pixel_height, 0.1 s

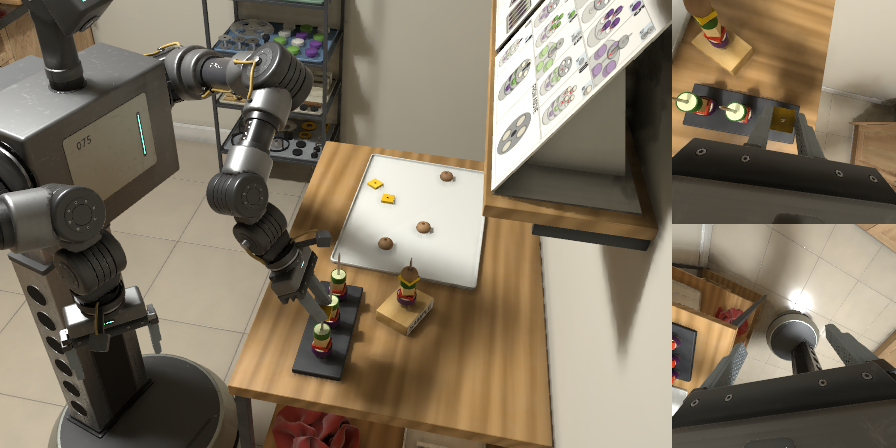R -323 830 667, 0 100 0, -89 0 -45, 110. L -2 903 854, 53 84 -11, -20 0 -98, 31. Base. Camera 1053, 2 63 77, 100 -3 0

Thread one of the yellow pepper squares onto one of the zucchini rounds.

R118356224 L321317122500500500490 B500500500
